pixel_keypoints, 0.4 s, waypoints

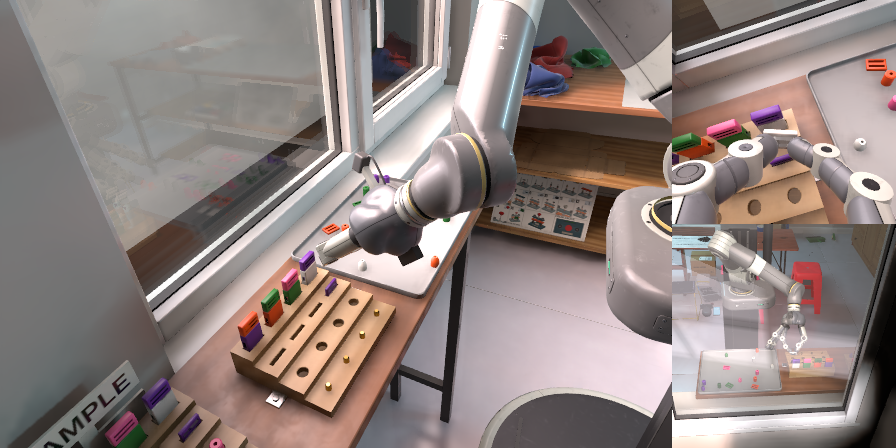R 4 44 712, -53 37 76, 73 -25 64, 7, tips 0 -17 176, 30 115 165, 0 13 178, -30 114 165. Camera 552, -8 -82 -56

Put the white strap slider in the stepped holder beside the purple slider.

R552553481490575475498566471t500502499i500500500m500497499r500500500
